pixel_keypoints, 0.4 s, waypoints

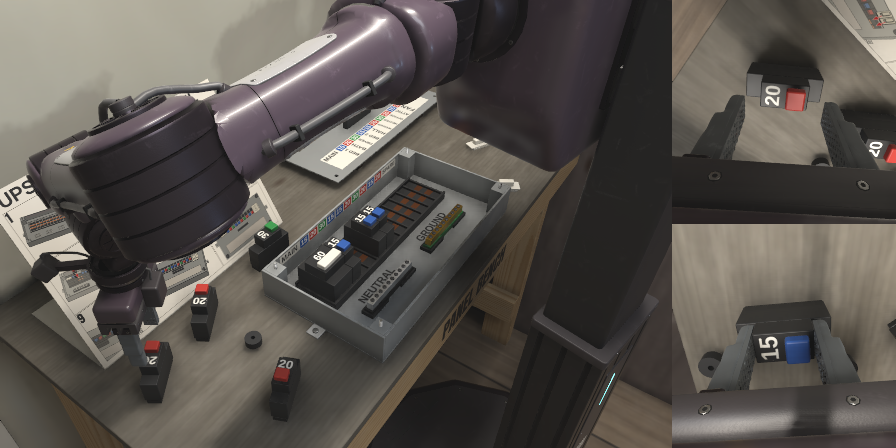R 461 -271 1370, 1 75 66, -85 -34 41, 43. L -264 156 817, 1 76 65, -1 -65 76, 60. Base. Camera 1572, -1 -76 -65

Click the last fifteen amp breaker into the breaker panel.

R709231475709311479685303475 L287576500 B500500500
